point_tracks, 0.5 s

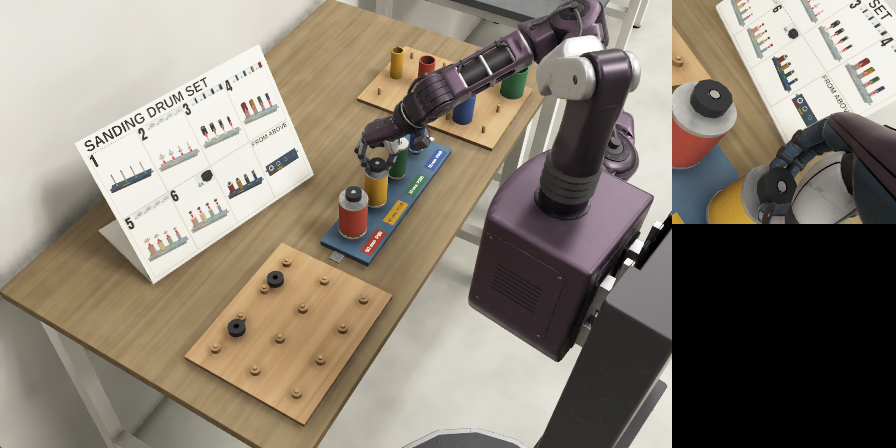R 81 -117 1432, 1 67 74, -97 -18 17, 24, tips 12 21 104, 20 57 105, 6 58 105, -8 35 47, -18 35 43. Base. Camera 1107, 0 -67 -74
0: (378.5, 115.4, 1.343)
1: (387.4, 165.2, 1.428)
2: (365.2, 161.5, 1.436)
3: (0.012, 0.021, 0.104)
4: (0.020, 0.057, 0.105)
5: (0.006, 0.058, 0.105)
6: (-0.008, 0.035, 0.047)
7: (-0.018, 0.035, 0.043)
base: (0.000, 0.000, 0.000)

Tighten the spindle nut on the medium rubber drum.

0: (378.3, 115.6, 1.344)
1: (379.2, 168.4, 1.424)
2: (373.3, 158.7, 1.443)
3: (0.016, 0.041, 0.098)
4: (0.018, 0.044, 0.101)
5: (0.005, 0.047, 0.101)
6: (-0.008, 0.036, 0.046)
7: (-0.018, 0.034, 0.043)
